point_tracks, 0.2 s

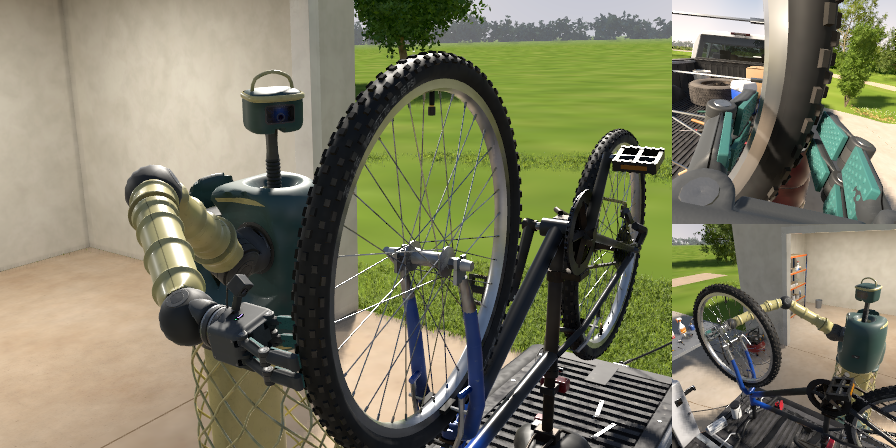R -37 172 932, 80 14 -58, -58 41 -70, 61. Camera 1037, -2 -97 -25
0: (240.7, 332.9, 1.001)
1: (324.9, 337.9, 0.960)
2: (287.5, 370.9, 0.903)

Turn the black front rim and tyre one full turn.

0: (239.0, 318.3, 0.993)
1: (323.2, 325.1, 0.951)
2: (287.0, 352.4, 0.896)
